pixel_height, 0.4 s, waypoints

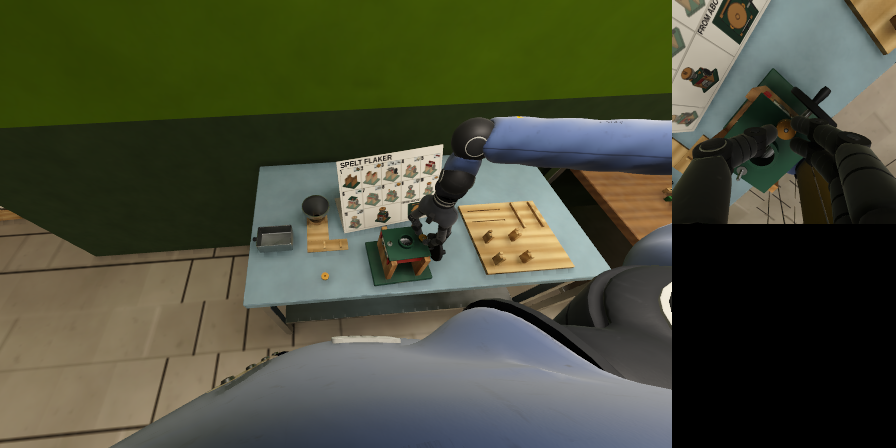R 287 705 414, 0 100 0, 72 0 -70, 16, tips 0 -20 176, 15 18 178, -15 19 178. Base. Camera 885, 0 84 54, 100 0 0

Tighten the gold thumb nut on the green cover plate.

R423233180500462500497t500501500i500499500m500498501 B500500500
